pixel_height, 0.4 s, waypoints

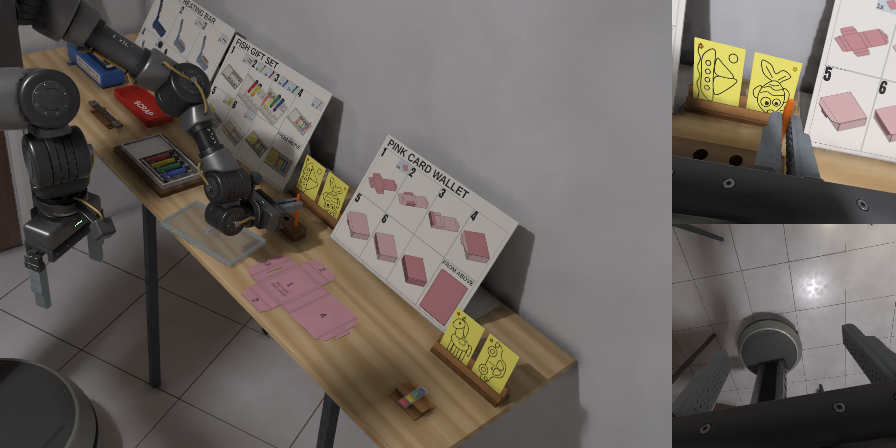R -304 795 876, 0 100 0, -39 0 -92, 110. L 28 1120 1561, 76 19 63, 64 0 -77, 7. Base. Camera 1226, 7 60 80, 99 -11 0

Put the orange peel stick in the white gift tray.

R069274431 L281200120496502503493 B500500500
